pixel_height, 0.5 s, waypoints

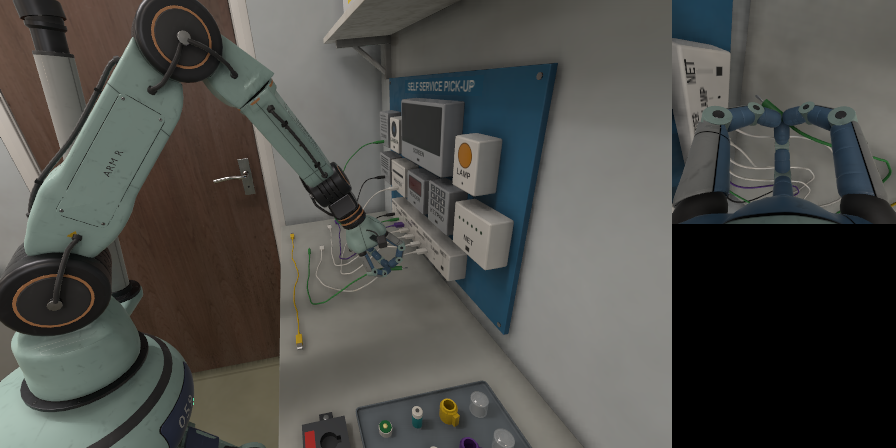R 89 414 622, 48 88 -1, -87 48 11, 4, tips 0 -12 130, 8 2 134, -9 2 134. Base. Camera 539, -4 42 91, 100 9 0

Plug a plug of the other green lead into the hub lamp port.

R407262113494468495496t500500500i492498496m508498495 B500500500
